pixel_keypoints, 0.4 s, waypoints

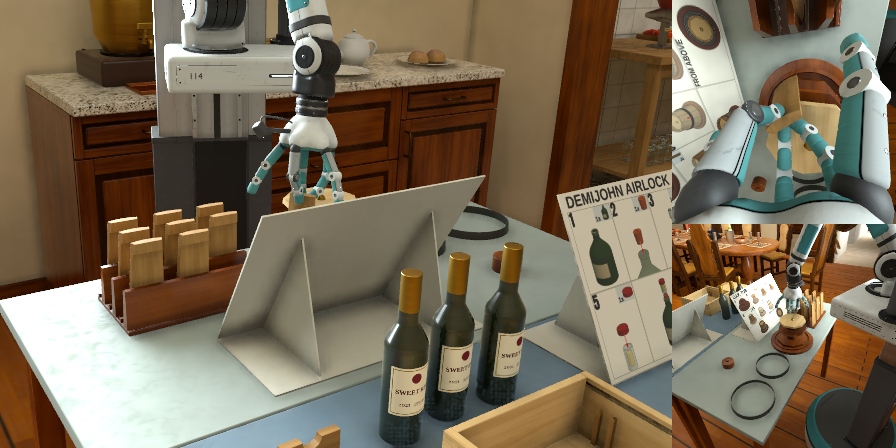R -61 -54 1421, -11 97 21, 44 -14 89, 12, tips 0 -13 147, 92 -30 144, 8 11 146, -8 12 146, -89 -29 145. Base. Camera 624, 4 -94 -35

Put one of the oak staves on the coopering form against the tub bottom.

R473368503463464506469462499t500518490i500500500m499486493r500486493l499500500 B500500500
